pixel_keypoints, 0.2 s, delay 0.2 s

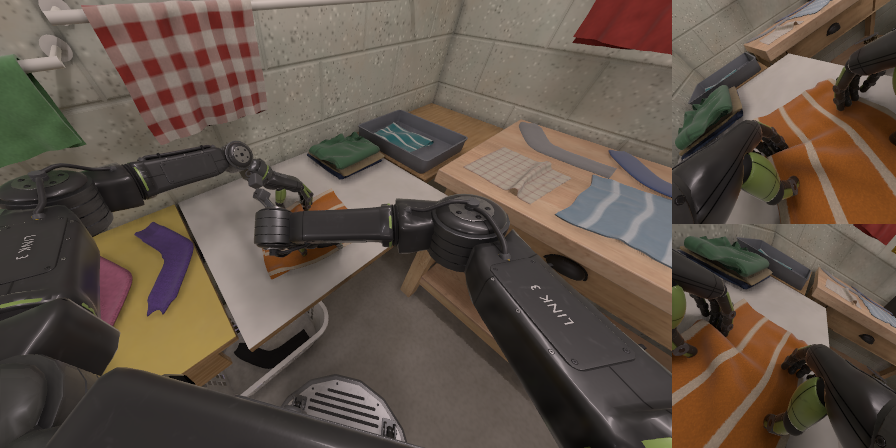R -46 53 597, -9 53 84, 81 -46 37, 70, tips 15 4 124, 21 89 125, 4 89 125, -12 90 122, -27 88 110. L -119 -38 680, 11 77 63, -88 37 -30, 44, tips 16 -22 124, 21 -77 125, 4 -85 125, -12 -84 121, -28 -84 110. Base. Head 12 48. Camera 495, 0 -67 -74

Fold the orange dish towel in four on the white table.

R483493507469540510494519501t500514500i499493500m500497500r500494500l500498500 L450429507451487507468477503t499500500i500502500m500507500r500506500l500506500 B500500500
